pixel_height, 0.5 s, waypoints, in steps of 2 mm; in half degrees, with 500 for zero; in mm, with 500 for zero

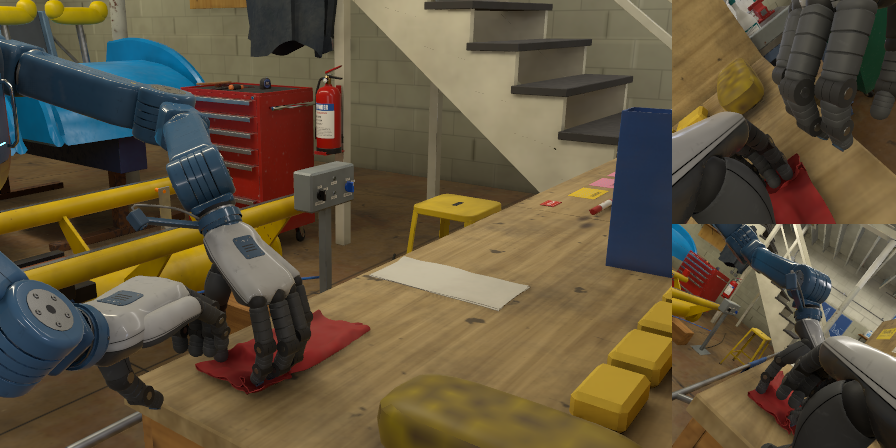R -215 420 798, 19 86 47, 35 -51 79, 60, tips 21 26 176, 30 107 178, 6 107 178, -17 108 173, -39 110 155. L -131 464 899, -3 100 -2, -73 -1 68, 69, tips 21 -10 176, 29 -100 177, 6 -100 176, -18 -105 172, -39 -108 155. Camera 1345, 0 28 96, 100 1 0

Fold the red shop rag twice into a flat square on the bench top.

R168368463500500500499t500500500i500499500l500500500 L246363440504500504503t500500500i500496501m500497501r500500500l500501500
